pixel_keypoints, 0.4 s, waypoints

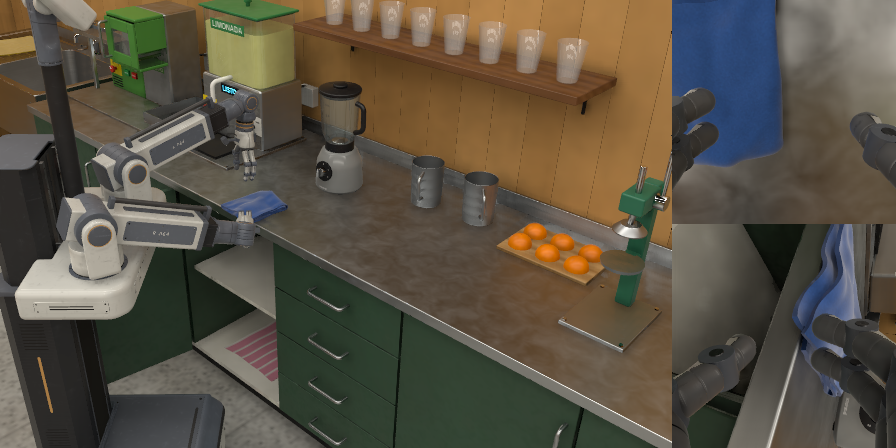R -289 13 2357, -9 -6 99, -3 -100 -7, 34, tips 0 -26 145, 12 25 147, -12 24 147. L -318 -180 2495, -9 90 42, -50 -40 76, 82, tips 0 50 146, 12 -49 147, -12 -49 147. Camera 2073, 1 -87 -49

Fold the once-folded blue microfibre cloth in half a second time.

R409496517410508517409479516t500499500i500500500m500500500 L408370500401413499412427502t500500500i500500500m500500500
